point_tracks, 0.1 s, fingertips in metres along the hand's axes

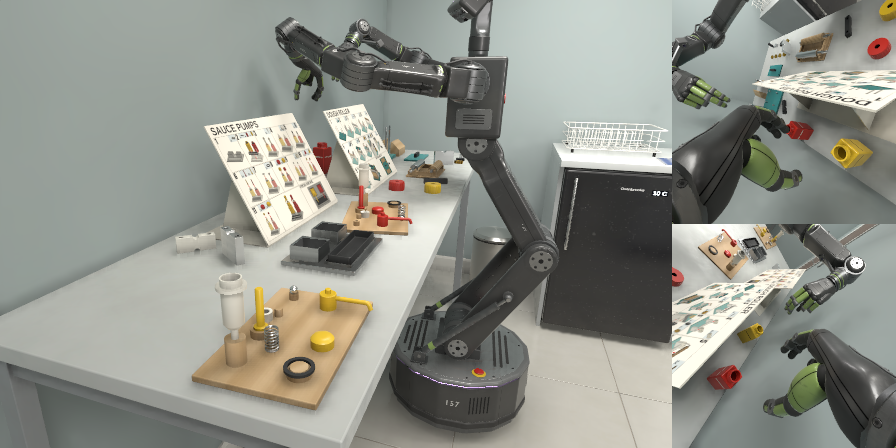R 13 -560 1769, -32 89 32, -29 23 -93, 74, tips 15 3 125, 24 93 125, 6 91 125, -10 40 66, -21 39 59. L -99 -427 1541, -24 81 53, -78 16 -61, 58, tips 15 -10 125, 24 -83 125, 6 -84 125, -10 -40 66, -21 -39 59. Base. Camera 372, 0 -95 -31
0: (348.7, 45.6, 1.731)
1: (341.8, 78.1, 1.813)
2: (334.8, 76.4, 1.725)
3 thumb: (0.015, 0.003, 0.125)
4 index: (0.024, 0.093, 0.125)
5 middle: (0.006, 0.091, 0.125)
6 ring: (-0.010, 0.040, 0.066)
7 little: (-0.021, 0.039, 0.059)
10: (313.1, 59.4, 1.477)
11: (295.6, 95.3, 1.517)
12: (314.8, 95.4, 1.564)
13 thumb: (0.015, -0.010, 0.125)
14 index: (0.024, -0.083, 0.125)
15 middle: (0.006, -0.084, 0.125)
16 ring: (-0.010, -0.040, 0.066)
17 little: (-0.021, -0.039, 0.059)
base: (0.000, 0.000, 0.000)

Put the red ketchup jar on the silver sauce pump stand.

0: (345.6, 48.3, 1.729)
1: (335.6, 79.9, 1.804)
2: (332.3, 78.9, 1.723)
3 thumb: (0.015, 0.014, 0.125)
4 index: (0.024, 0.088, 0.126)
5 middle: (0.006, 0.085, 0.125)
6 ring: (-0.010, 0.040, 0.065)
7 little: (-0.021, 0.039, 0.058)
10: (311.9, 64.5, 1.483)
11: (294.2, 99.9, 1.524)
12: (313.8, 99.9, 1.572)
13 thumb: (0.015, -0.009, 0.125)
14 index: (0.024, -0.084, 0.125)
15 middle: (0.006, -0.084, 0.126)
17 little: (-0.021, -0.039, 0.060)
